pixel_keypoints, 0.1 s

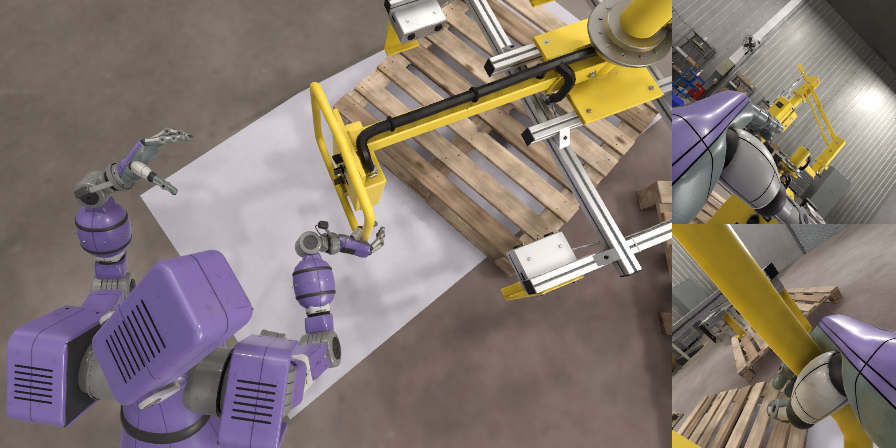R 126 13 1215, 65 -56 51, 72 67 -18, 11, tips 15 32 125, 21 58 125, 4 58 125, -12 59 122. L -345 -131 876, 96 25 -12, -23 96 14, 96, tips 15 12 123, 21 -106 124, 4 -106 125, -13 -107 122. Camera 1781, 0 -26 -97

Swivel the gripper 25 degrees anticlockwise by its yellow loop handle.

R521550496543510495548517497t501507498i500498500m500499500r500495500 L292391500
